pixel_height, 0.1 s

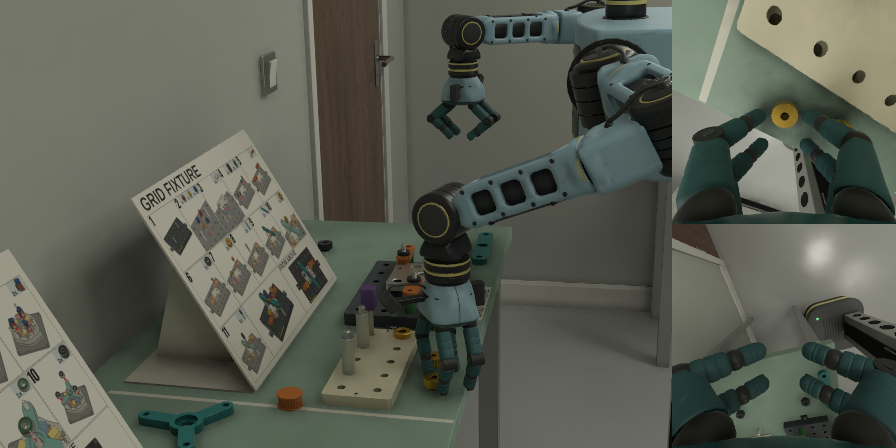R 239 445 1932, 0 100 0, 87 0 -49, 30, tips 19 -23 109, 19 23 109, -19 23 109, -19 -22 109. L 121 577 1155, 0 100 0, -26 0 96, 36, tips 19 26 131, 19 -26 131, -19 -26 131, -19 26 131. Base. Camera 596, -1 30 95, 100 5 0

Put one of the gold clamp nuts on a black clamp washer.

R463140150t500500500i500500500m500499499r500500500 L447373018500500500498t500498500i500502500m500502500r500498500 B500500500
